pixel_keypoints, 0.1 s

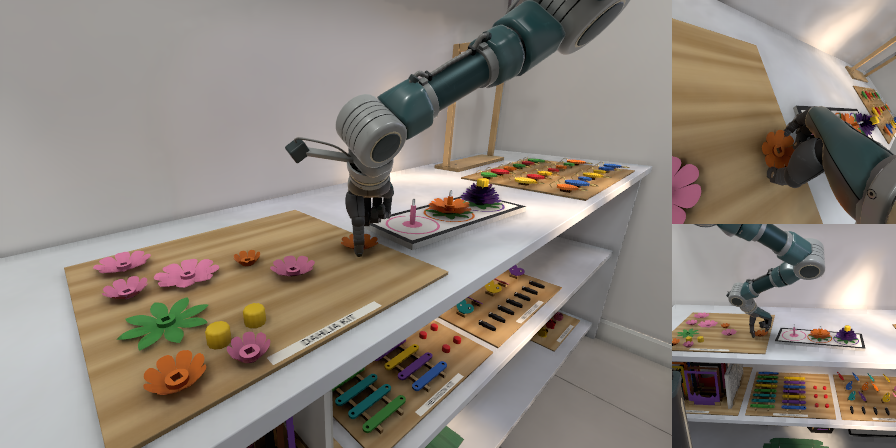R 42 27 613, 2 94 35, 9 -35 93, 36, tips 15 10 124, 15 80 125, 6 44 69, -10 41 61, -21 40 55. Base. Camera 261, -2 -94 -35

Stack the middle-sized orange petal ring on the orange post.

R523419498522527510522512488t501504500i501496500m500500500r500500500l500500500 B500500500
